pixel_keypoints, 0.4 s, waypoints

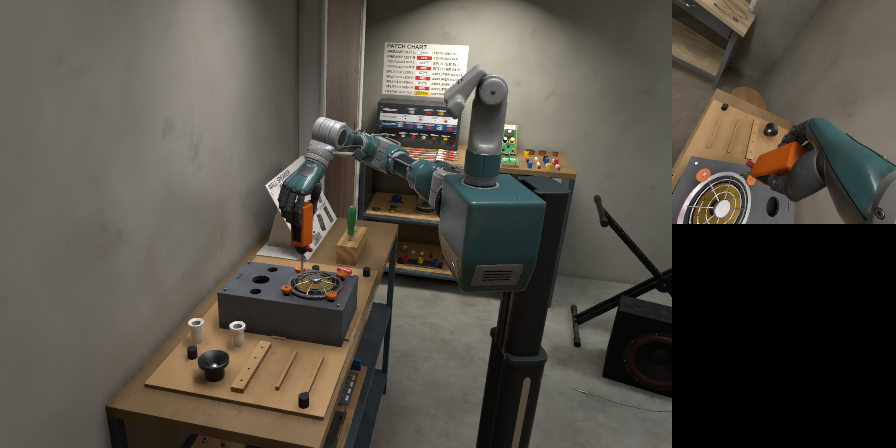R -80 -13 1343, -11 91 40, -55 28 -79, 36, tips 17 21 125, 21 71 125, 4 72 125, -13 69 120, -28 69 109. Base. Camera 836, 2 -93 -37

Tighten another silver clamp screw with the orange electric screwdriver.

R501421493497487488493494493t497533489i499482495m499492497r501495499l500500500 B500500500
